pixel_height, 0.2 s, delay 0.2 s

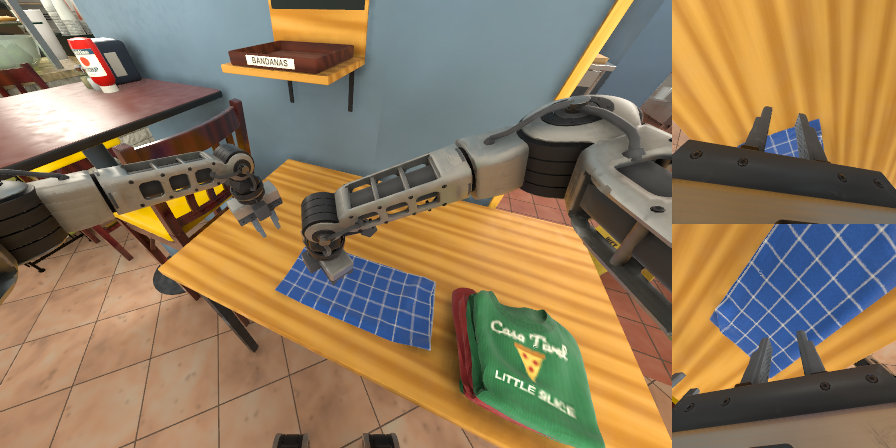R -17 433 284, 2 98 20, 56 16 -81, 34. L -179 434 418, 11 99 9, 79 -14 60, 32. Base. Head 0 45. Camera 521, 0 71 71, 100 0 0

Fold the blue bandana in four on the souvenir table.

R316273086503482492500 L278229084508533505503 B500500500
